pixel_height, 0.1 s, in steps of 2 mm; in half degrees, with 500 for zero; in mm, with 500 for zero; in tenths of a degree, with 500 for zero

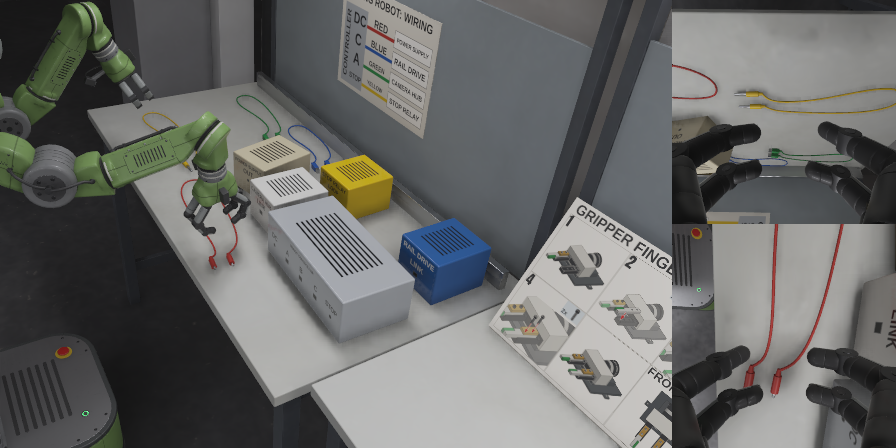R -205 851 1187, 4 98 19, 80 -14 59, 50, tips 18 -38 140, 18 28 131, -18 28 131, -18 -27 131. L -463 740 1580, 41 88 24, -51 0 86, 50, tips 18 38 140, 18 -28 131, -18 -28 131, -18 28 131. Base. Camera 1726, 4 57 82, 100 -7 0

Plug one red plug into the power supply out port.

R223230430500520513486t500510491i500495500m500495500r500504500 L142098492500500500485t500490491i500505500m500505500r500495500 B500500500
